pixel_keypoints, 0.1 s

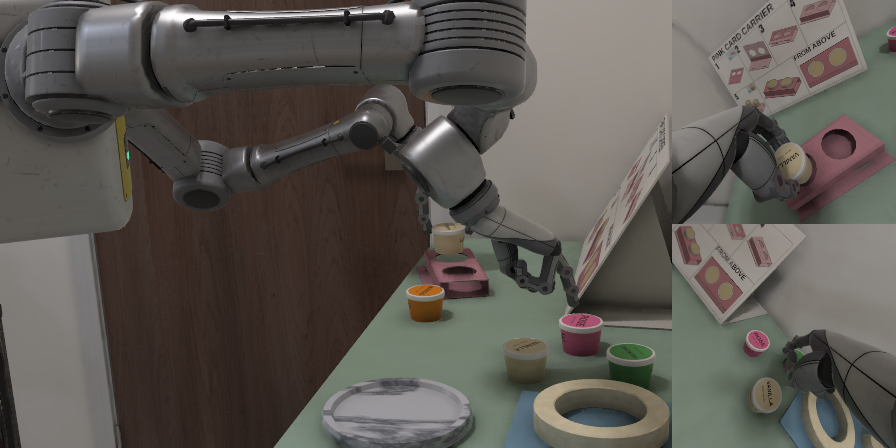R 243 107 1237, 6 96 26, 100 -7 3, 0, tips 27 85 102, 31 118 131, 5 44 71, -11 41 63. L 197 3 1667, 6 96 26, -100 5 2, 52, tips 13 -15 134, 25 -83 136, 6 -83 135, -11 -76 131. Base. Camera 1334, -6 -96 -26

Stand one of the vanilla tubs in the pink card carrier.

R685488500t500500500m500500499r500500500 L610404501596505501628503501t501484498i499509499m500506499r500499500
